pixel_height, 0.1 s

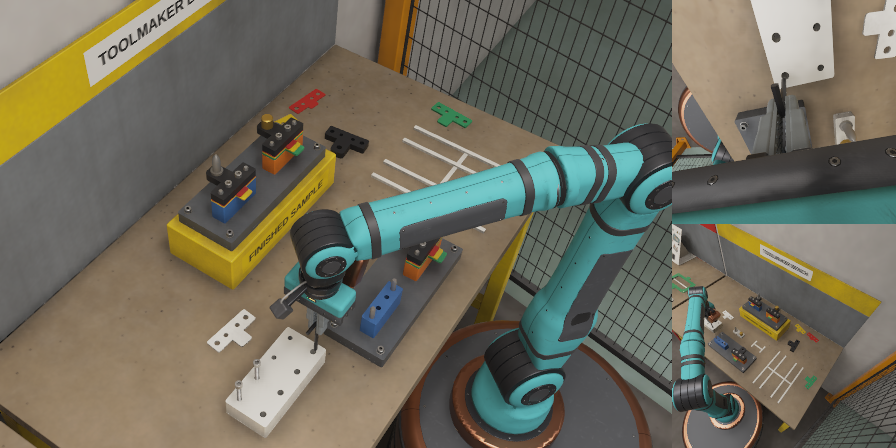R 45 1165 780, 2 100 3, -84 0 54, 6. Camera 1292, 5 76 65, 100 -7 0

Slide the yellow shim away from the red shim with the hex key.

R315324125500500500495
